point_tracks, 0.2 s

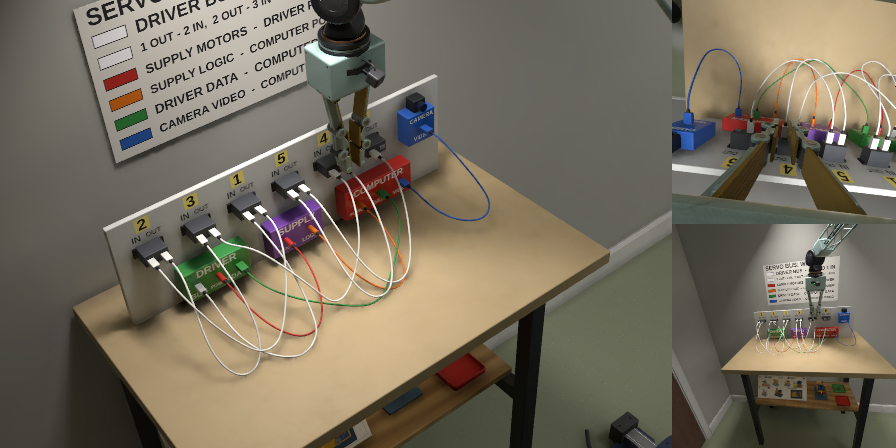R 27 -128 1728, 5 75 66, -81 42 -42, 17. Base. Camera 1198, -8 -77 -64
0: (346.6, 101.1, 1.649)
1: (357.4, 151.0, 1.736)
2: (341.6, 158.7, 1.720)
base: (0.000, 0.000, 0.000)

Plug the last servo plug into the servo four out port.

0: (358.9, 102.3, 1.611)
1: (375.1, 146.8, 1.711)
2: (341.8, 163.1, 1.679)
